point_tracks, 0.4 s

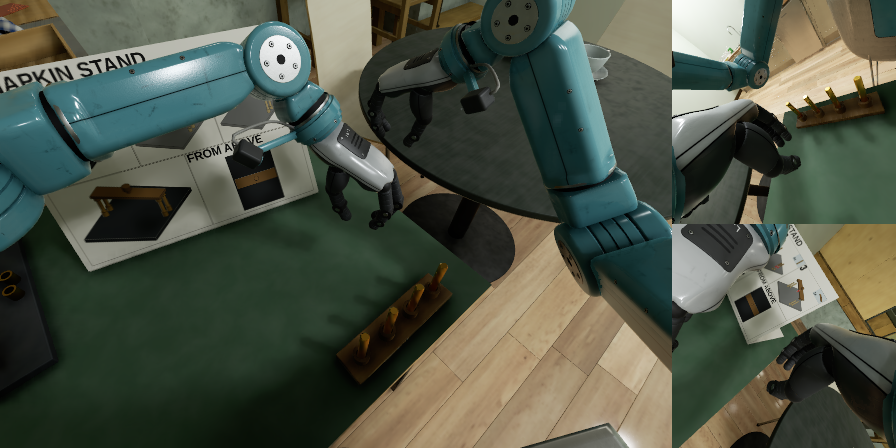R 94 -142 501, 1 54 84, -83 -47 31, 30, tips 15 25 124, 21 69 126, 4 70 125. L 35 -12 454, 3 63 78, -96 -19 19, 26, tips 15 -26 124, 21 -68 125, 4 -68 125. Base. Head -12 52. Camera 472, 0 -62 -79
0: (408.7, 57.9, 0.400)
1: (409.0, 138.5, 0.493)
2: (381.0, 126.4, 0.509)
3: (0.015, 0.025, 0.124)
4: (0.021, 0.069, 0.126)
5: (0.004, 0.070, 0.125)
10: (362.8, 146.3, 0.361)
11: (343.6, 211.9, 0.459)
12: (375.5, 217.9, 0.450)
13: (0.015, -0.026, 0.124)
14: (0.021, -0.068, 0.125)
15: (0.004, -0.068, 0.125)
base: (0.000, 0.000, 0.000)
head: (-0.213, 0.903)

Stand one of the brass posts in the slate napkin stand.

0: (408.5, 57.9, 0.400)
1: (409.1, 138.5, 0.493)
2: (380.9, 126.4, 0.509)
3: (0.015, 0.024, 0.124)
10: (362.7, 146.1, 0.361)
11: (343.6, 211.8, 0.458)
12: (375.7, 217.8, 0.450)
base: (-0.001, -0.002, -0.051)
